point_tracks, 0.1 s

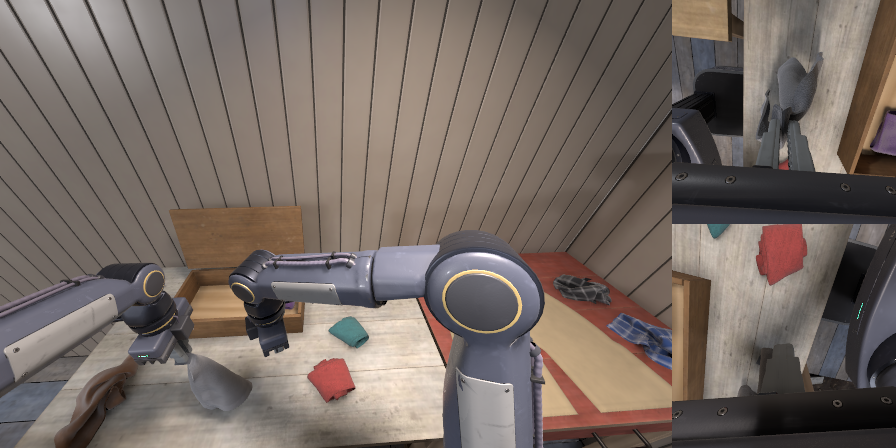R -129 273 502, 1 83 56, 38 51 -77, 0. L -334 282 489, 0 83 56, -7 -56 83, 8. Base. Camera 796, 0 -83 -56
0: (267.6, 312.2, 0.435)
1: (276.4, 340.6, 0.509)
2: (278.0, 348.9, 0.494)
10: (158.0, 320.2, 0.422)
11: (185.4, 345.9, 0.501)
12: (179.1, 359.0, 0.478)
base: (0.000, 0.000, 0.000)

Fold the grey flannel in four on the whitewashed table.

0: (267.6, 312.2, 0.435)
1: (276.4, 340.3, 0.510)
2: (278.1, 349.3, 0.493)
10: (158.1, 320.1, 0.422)
11: (185.1, 346.4, 0.500)
12: (179.6, 358.2, 0.479)
